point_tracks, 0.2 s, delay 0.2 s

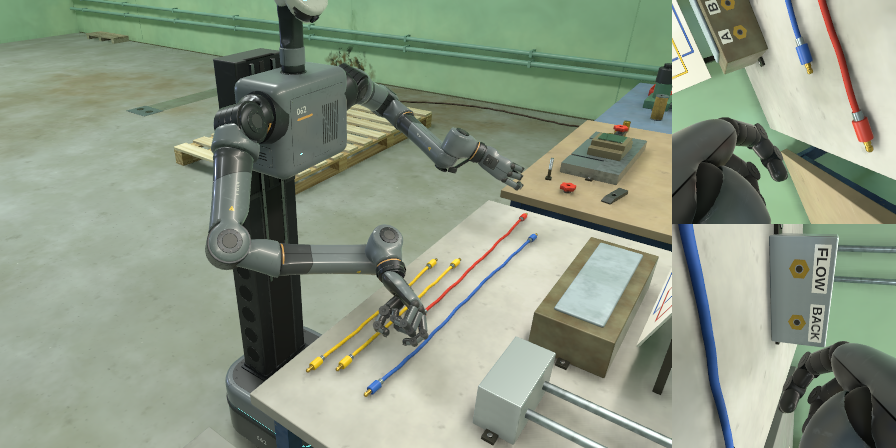R 118 238 1077, -42 85 -32, 81 20 -55, 17, tips 17 24 107, 26 69 109, 6 44 75, -13 40 66. L 557 -148 1630, 81 14 56, -40 -57 72, 37, tips 17 -7 119, 27 -77 110, 6 -44 75, -13 -40 67. Base. Camera 795, -2 -88 -48
0: (414.7, 287.4, 1.116)
1: (385.0, 336.6, 1.088)
2: (400.5, 342.3, 1.067)
3: (0.017, 0.024, 0.107)
4: (0.026, 0.069, 0.109)
5: (0.006, 0.044, 0.075)
6: (-0.013, 0.040, 0.066)
10: (489.7, 167.6, 1.563)
11: (509.0, 170.7, 1.651)
12: (520.8, 180.1, 1.610)
13: (0.017, -0.007, 0.119)
14: (0.027, -0.077, 0.110)
15: (0.006, -0.044, 0.075)
16: (-0.013, -0.040, 0.067)
base: (0.000, 0.000, 0.000)

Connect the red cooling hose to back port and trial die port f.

0: (421.7, 265.7, 1.160)
1: (396.7, 314.0, 1.126)
2: (412.6, 318.2, 1.109)
3: (0.017, 0.023, 0.107)
4: (0.026, 0.070, 0.110)
10: (494.3, 175.5, 1.558)
11: (513.1, 182.9, 1.644)
12: (522.3, 187.5, 1.614)
13: (0.017, -0.020, 0.108)
14: (0.026, -0.069, 0.109)
16: (-0.013, -0.039, 0.067)
